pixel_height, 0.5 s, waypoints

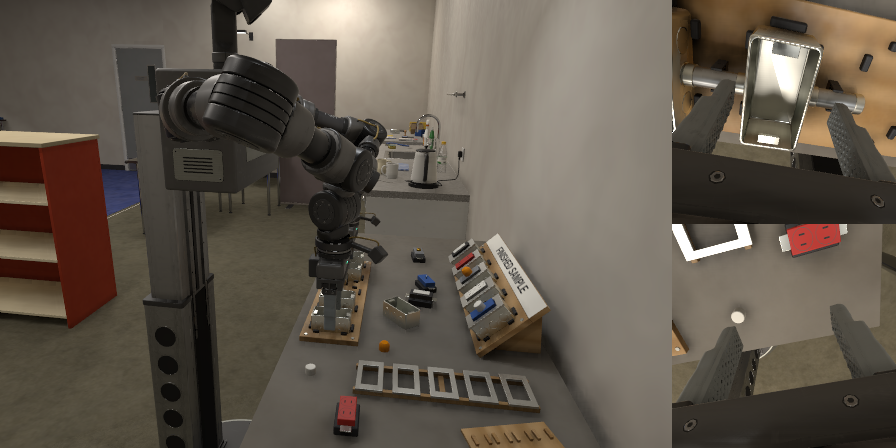R 4 412 777, 0 100 0, -13 0 -99, 70. L 53 537 1379, 1 100 0, -17 0 -98, 74. Base. Camera 619, 1 29 96, 100 -2 0

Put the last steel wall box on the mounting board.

R332312207 L385277098501568501498 B500500500
